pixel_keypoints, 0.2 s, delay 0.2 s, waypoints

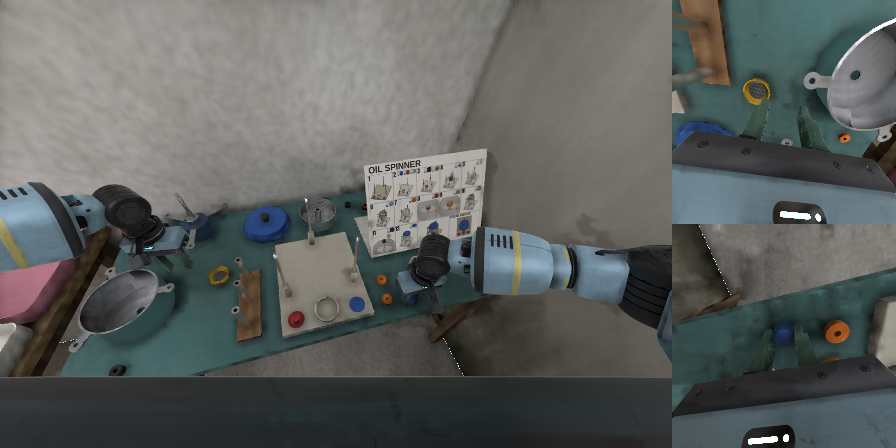R 216 209 645, 0 68 74, -97 18 -17, 27. L -412 107 585, 0 67 74, -99 9 -8, 39. Base. Camera 634, 0 -67 -74

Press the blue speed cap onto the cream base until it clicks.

R586573492577604490571607497 L315516500329561500356557501 B501500500
